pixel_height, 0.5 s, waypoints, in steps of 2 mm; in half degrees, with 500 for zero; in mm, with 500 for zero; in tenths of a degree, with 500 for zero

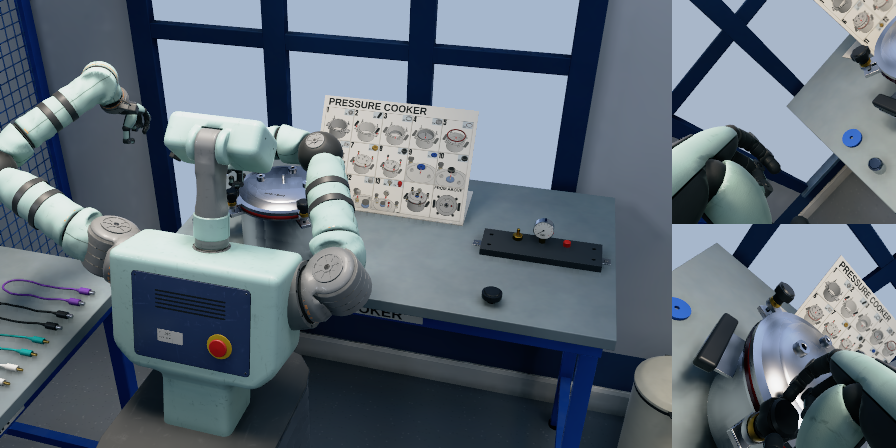R -255 893 1603, 1 100 0, 61 -1 79, 19, tips 11 18 91, 15 60 92, 5 38 53. L -475 783 1679, 0 100 0, -32 0 -95, 28, tips 13 -11 91, 13 -67 92, 6 -37 62. Base. Camera 1924, -1 52 85, 100 1 0

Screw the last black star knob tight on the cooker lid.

R231194515500501500511t499492499i499509499m500499505 L138138570500500500500t501500500i500500500m500500500 B499500500
